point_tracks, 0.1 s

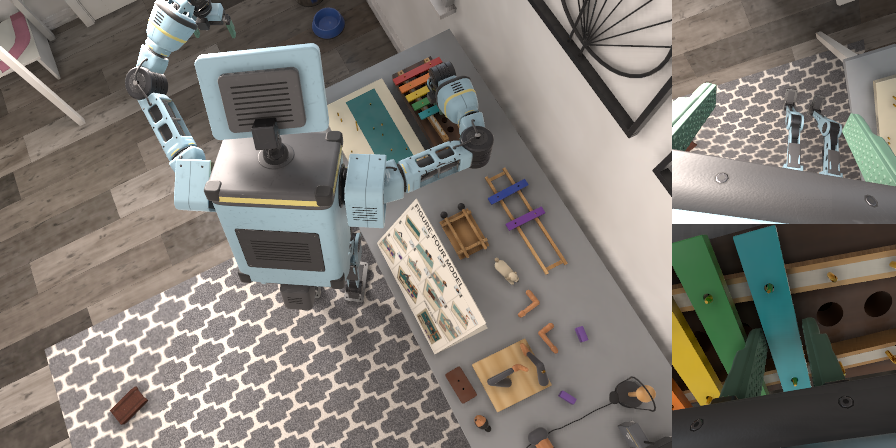R 367 -416 2036, 13 30 95, 42 85 -32, 32. L -389 -613 1846, 13 29 95, 99 5 -15, 110. Base. Camera 1926, -12 -30 -95
0: (440.2, 88.1, 1.922)
1: (435.1, 100.0, 2.044)
2: (442.1, 111.5, 2.027)
10: (201.1, 8.2, 1.732)
11: (233.5, 32.4, 1.836)
12: (194.8, 32.3, 1.855)
base: (0.000, 0.000, 0.000)

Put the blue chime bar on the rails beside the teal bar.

0: (440.6, 85.7, 1.906)
1: (435.4, 97.9, 2.028)
2: (442.6, 109.4, 2.011)
